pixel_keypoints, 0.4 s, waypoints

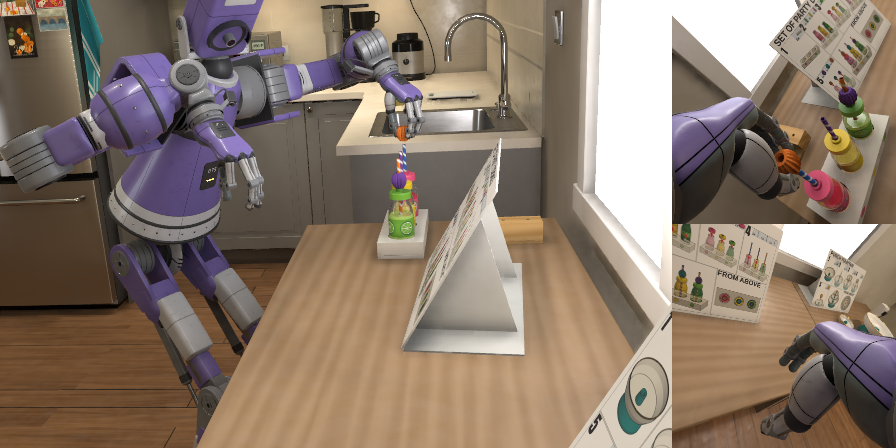R -169 -47 1334, 6 96 29, 65 18 -74, 67, tips 15 6 125, 24 88 126, 7 88 125, -10 40 66. L 158 -215 1780, 7 96 28, -69 -15 71, 25, tips 15 -27 124, 24 -67 125, 6 -66 125, -10 -43 56. Base. Camera 548, -6 -96 -28

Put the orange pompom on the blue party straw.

R397358500389453501418465499t500499500i500500500r500500500 L564291501562367499571369505t501489498i499507498m500504499r500501501 B500500500
